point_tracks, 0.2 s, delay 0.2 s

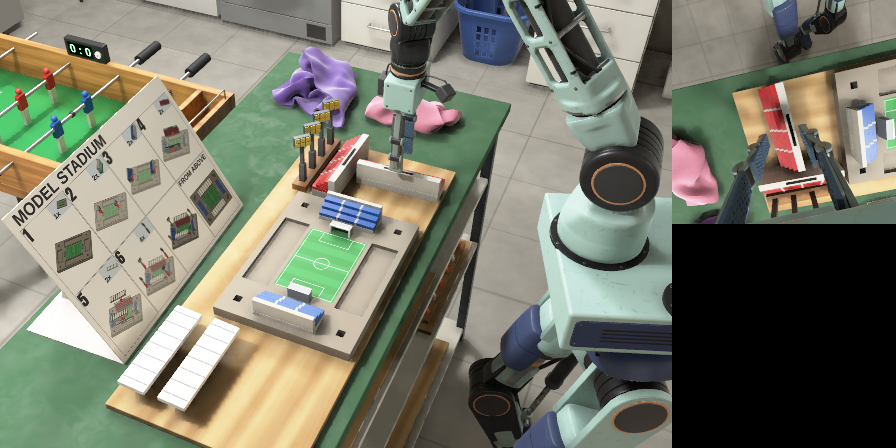R 127 -139 1520, -1 74 67, -37 62 -69, 52. Base. Camera 1016, 0 -74 -67
0: (404.7, 99.2, 1.440)
1: (406.3, 141.3, 1.545)
2: (394.8, 162.2, 1.495)
base: (0.000, 0.000, 0.000)

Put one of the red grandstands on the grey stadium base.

0: (404.6, 101.4, 1.443)
1: (406.2, 143.2, 1.548)
2: (394.8, 164.2, 1.498)
